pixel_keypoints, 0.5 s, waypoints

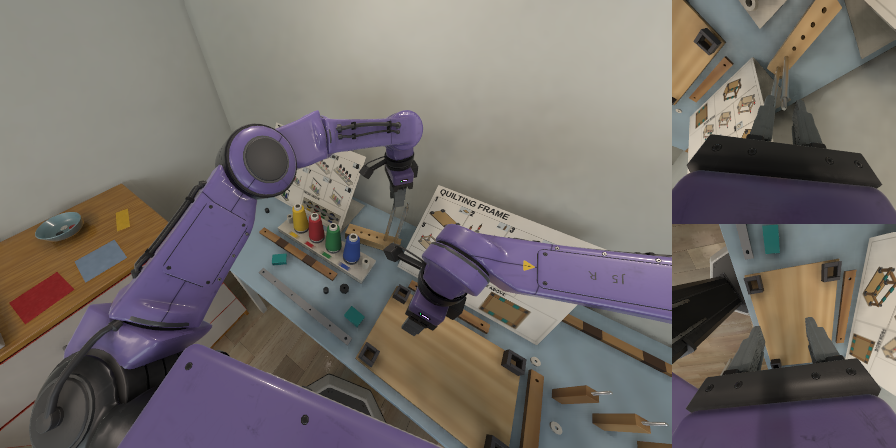R 162 180 450, 0 64 76, 55 -64 54, 58. L 178 -75 655, 17 62 76, -11 -76 64, 27. Base. Camera 1492, 0 -64 -76

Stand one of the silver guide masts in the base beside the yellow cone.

R599593501 L558431557554468548559484550 B500500500
